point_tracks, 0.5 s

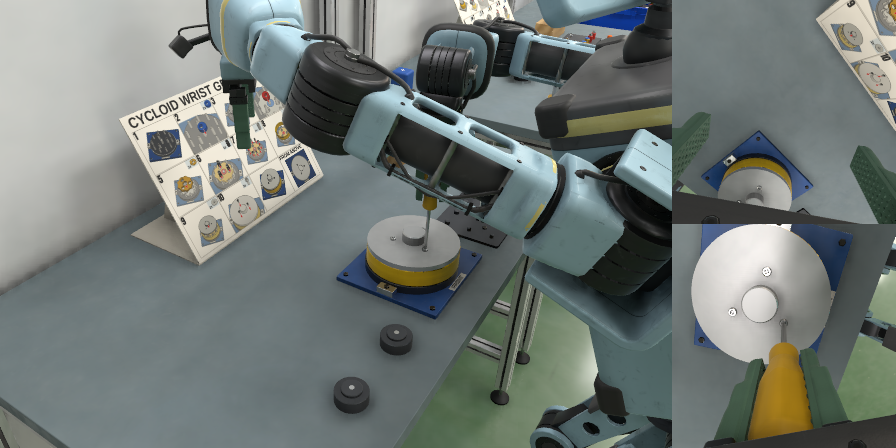R 158 -52 1004, 0 83 55, 99 7 -10, 27. L -143 -158 957, 0 84 55, -7 -55 84, 110. Base. Camera 688, 0 -84 -54
0: (437.2, 125.0, 0.938)
1: (416.0, 190.6, 1.006)
2: (444.3, 192.5, 1.002)
10: (237.9, 48.3, 0.891)
11: (247.2, 107.8, 1.011)
12: (242.4, 141.2, 0.903)
base: (0.000, 0.000, 0.000)

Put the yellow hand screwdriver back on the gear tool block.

0: (435.5, 135.4, 0.948)
1: (423.1, 200.3, 1.015)
2: (435.3, 201.4, 1.012)
10: (237.1, 48.6, 0.892)
11: (246.6, 108.1, 1.012)
12: (241.7, 141.4, 0.903)
